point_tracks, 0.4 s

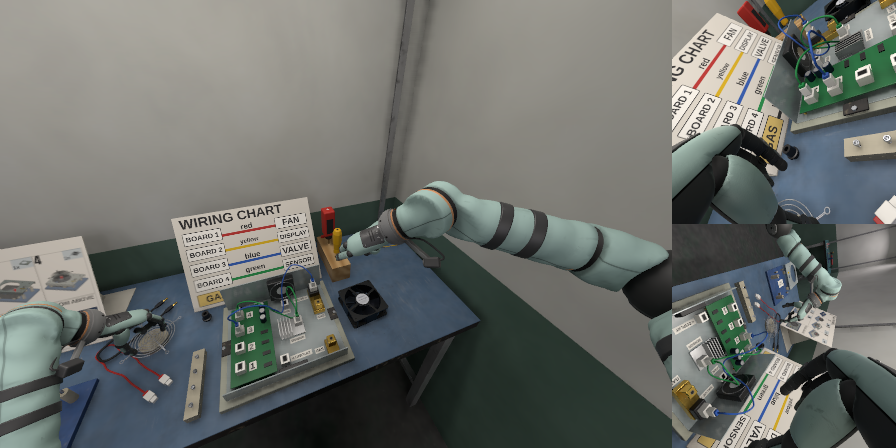R 38 69 493, -15 37 92, -96 15 -22, 33, tips 13 8 104, 12 71 106, 6 37 62. L -443 271 528, 0 82 57, -47 50 -73, 34, tips 12 -8 104, 13 -71 105, 5 -36 63. Base. Camera 642, 0 -82 -57
0: (368.1, 237.0, 0.383)
1: (363.8, 252.0, 0.499)
2: (340.8, 256.4, 0.487)
3: (0.013, 0.008, 0.104)
4: (0.012, 0.071, 0.106)
5: (0.006, 0.037, 0.062)
10: (119.5, 306.9, 0.460)
11: (134.6, 348.4, 0.509)
12: (159.1, 328.5, 0.548)
13: (0.012, -0.008, 0.104)
14: (0.013, -0.071, 0.105)
15: (0.005, -0.036, 0.063)
base: (0.000, 0.000, 0.000)

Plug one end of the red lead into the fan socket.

0: (374.6, 239.4, 0.372)
1: (368.6, 253.7, 0.488)
2: (344.9, 258.2, 0.476)
3: (0.012, 0.008, 0.104)
5: (0.006, 0.036, 0.061)
10: (117.5, 309.0, 0.448)
11: (133.1, 351.0, 0.497)
12: (158.3, 330.3, 0.536)
13: (0.012, -0.007, 0.104)
base: (-0.031, -0.035, 0.085)
